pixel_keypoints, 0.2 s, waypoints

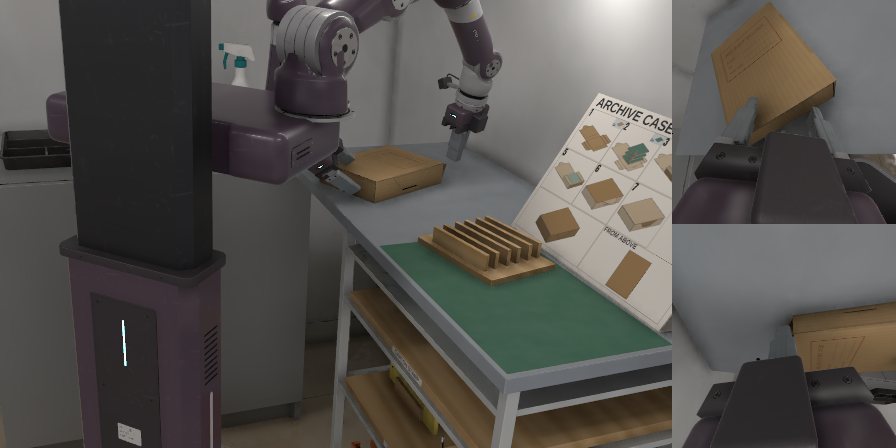R 264 -156 1691, -17 80 57, -72 29 -63, 0. L 28 -107 1608, 62 41 67, 12 79 -60, 73. Base. Camera 552, 5 -92 -38

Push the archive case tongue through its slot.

R625325524616396523609400520 L476384501515448501509403500 B500500500
